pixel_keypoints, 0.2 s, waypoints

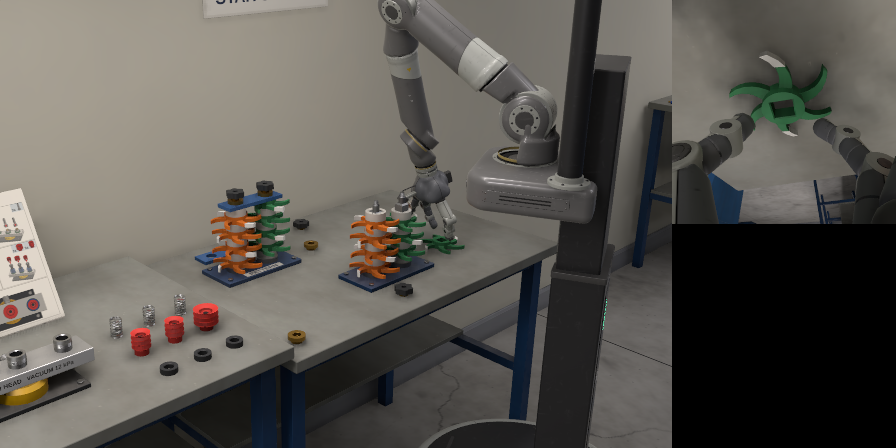R 292 8 2383, 26 84 48, -40 -36 84, 61, tips 0 -43 176, 30 125 157, 0 41 178, -30 125 157. Base. Camera 903, 1 -94 -35

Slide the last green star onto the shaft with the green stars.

R594458503609520505596506502t500502500i500500500m500498500r500500500 B500500500
